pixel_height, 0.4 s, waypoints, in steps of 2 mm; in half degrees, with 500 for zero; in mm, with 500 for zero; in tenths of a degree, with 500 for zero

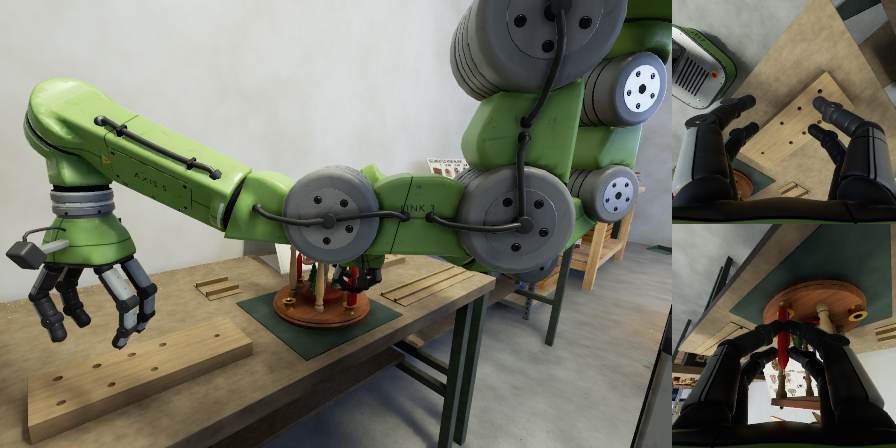R 53 273 665, -1 81 58, -100 1 -3, 0, tips 18 -7 146, 18 6 146, -18 11 147, -18 -14 147. L -293 240 393, 0 100 0, -100 0 9, 63, tips 19 39 146, 18 -39 147, -18 -39 147, -18 38 146. Base. Camera 1160, 1 22 97, 100 -5 0

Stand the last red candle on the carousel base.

R296276443499499501500t500501499i500497499m500493497r500507498 L099326460500500500499t500500500i500500500m500500500r500500500 B500500500
